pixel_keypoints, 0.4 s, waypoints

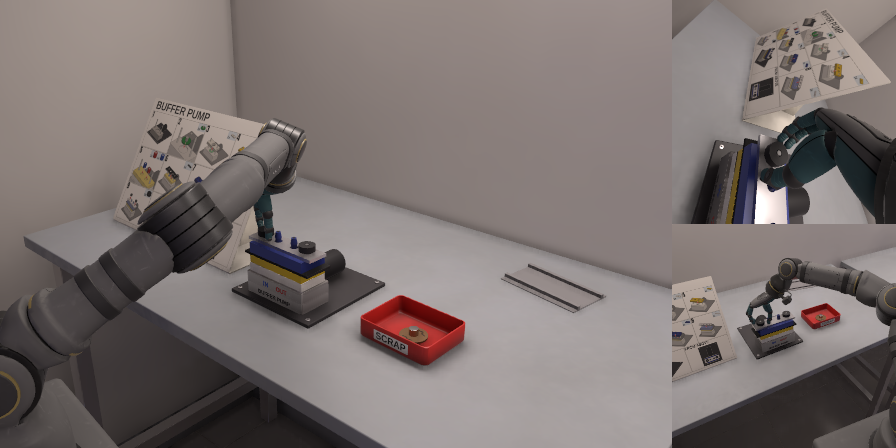R -126 8 1237, 0 92 39, -28 -37 89, 40, tips 13 13 105, 18 65 105, 4 65 105. Base. Camera 1459, 0 -92 -38

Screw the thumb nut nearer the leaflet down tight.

R427411500432514504426499496t500506500i500494500m500495500 B500500500
